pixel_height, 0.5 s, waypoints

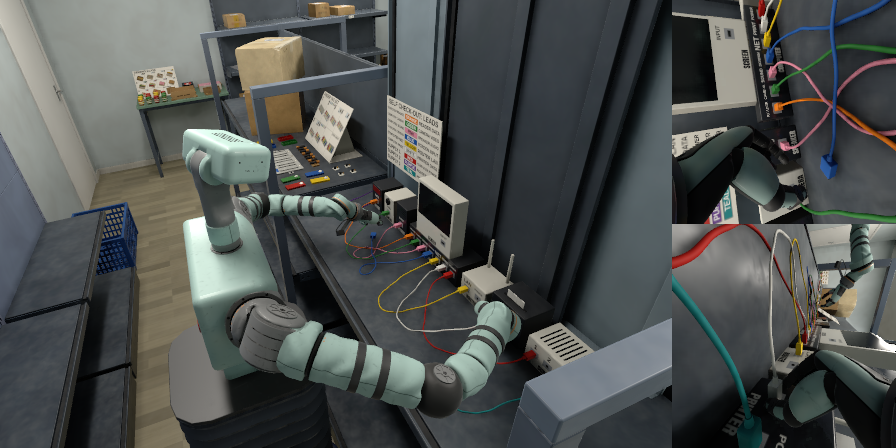R 377 837 805, 62 71 33, -46 -1 89, 5, tips 16 28 104, 13 53 106, 6 37 53. L 81 812 1278, 12 71 70, -99 0 17, 21, tips 13 -16 104, 13 -62 105, 6 -37 62. Base. Camera 882, -4 53 85, 100 7 0

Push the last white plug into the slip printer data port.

R495317046500500500510t496491501i500505500m500499506 L372223070500500500499t500500500m500500500 B500500500
